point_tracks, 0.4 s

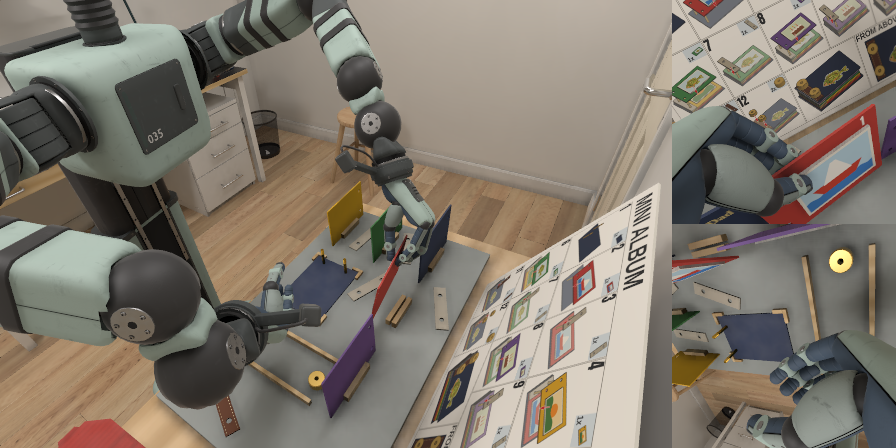R -72 77 508, 11 -64 76, 8 77 63, 29, tips 13 19 104, 18 60 105, 3 60 105, -10 61 102. L 94 50 583, -26 91 32, -85 -37 38, 0, tips 14 -32 104, 19 -45 105, 3 -44 105, -10 -43 102. Base. Camera 534, -8 -77 -63
0: (257.3, 363.1, 0.416)
1: (277.6, 267.7, 0.492)
2: (283.9, 292.6, 0.523)
3: (0.013, 0.019, 0.104)
4: (0.018, 0.060, 0.105)
5: (0.003, 0.060, 0.105)
6: (-0.010, 0.061, 0.102)
10: (422.2, 181.3, 0.544)
11: (390.4, 252.9, 0.586)
12: (402.3, 258.2, 0.579)
13: (0.014, -0.032, 0.104)
14: (0.019, -0.045, 0.105)
15: (0.003, -0.044, 0.105)
16: (-0.010, -0.043, 0.102)
base: (0.000, 0.000, 0.000)

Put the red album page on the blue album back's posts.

0: (263.1, 359.6, 0.419)
1: (282.5, 265.2, 0.495)
2: (288.4, 290.3, 0.526)
3: (0.013, 0.018, 0.104)
4: (0.018, 0.061, 0.106)
10: (425.6, 181.1, 0.551)
11: (372.6, 240.9, 0.588)
12: (383.2, 248.5, 0.587)
13: (0.014, -0.049, 0.097)
14: (0.017, -0.035, 0.101)
15: (0.003, -0.040, 0.103)
16: (-0.010, -0.042, 0.102)
